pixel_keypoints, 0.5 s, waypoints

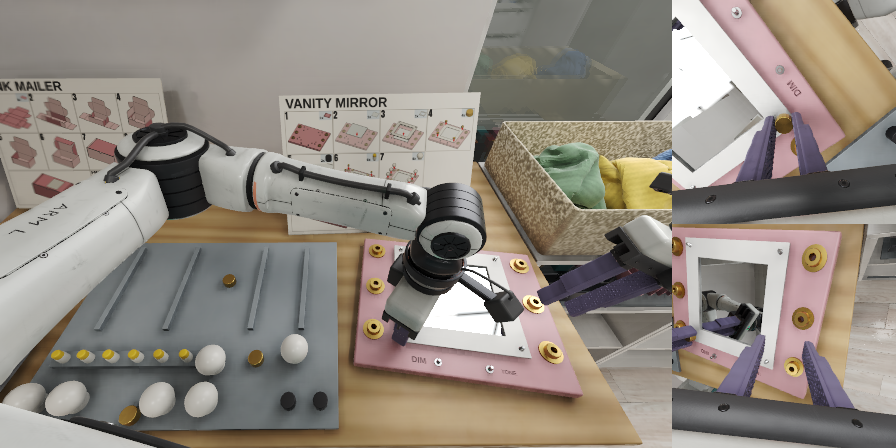R 364 125 464, -40 59 70, 91 37 21, 50. L 114 175 477, 0 69 73, -60 58 -55, 22. Base. Camera 512, 0 -69 -73

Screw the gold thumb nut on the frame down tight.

R808559502 L583601497556655524578657473 B500500500
